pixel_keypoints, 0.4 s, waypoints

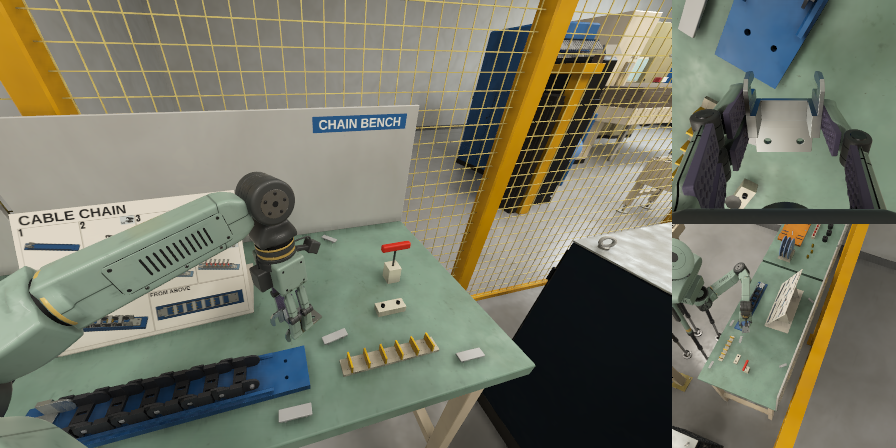R -88 178 478, 7 88 46, -69 -29 66, 56. Base. Head -20 31. Camera 502, 0 -85 -52

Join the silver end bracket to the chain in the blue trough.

R411599405424703389424658417 B500500500
